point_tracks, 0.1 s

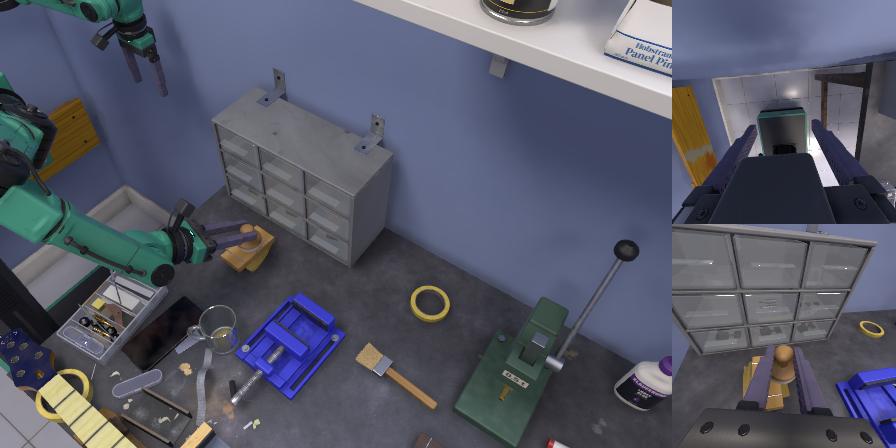R -182 13 1053, 70 -16 70, 62 62 -48, 26. L -448 -337 1255, -1 62 78, 81 46 -35, 80. Camera 1704, 1 -62 -79
0: (192.3, 240.4, 0.969)
1: (238.9, 222.5, 1.064)
2: (251.1, 236.5, 1.042)
10: (134.8, 38.5, 1.161)
11: (163.7, 90.9, 1.238)
12: (135.2, 75.7, 1.273)

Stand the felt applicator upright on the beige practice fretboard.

0: (188.8, 242.3, 0.990)
1: (234.0, 224.5, 1.085)
2: (244.1, 234.7, 1.069)
10: (134.3, 38.4, 1.160)
11: (163.3, 90.8, 1.236)
12: (134.8, 75.6, 1.272)
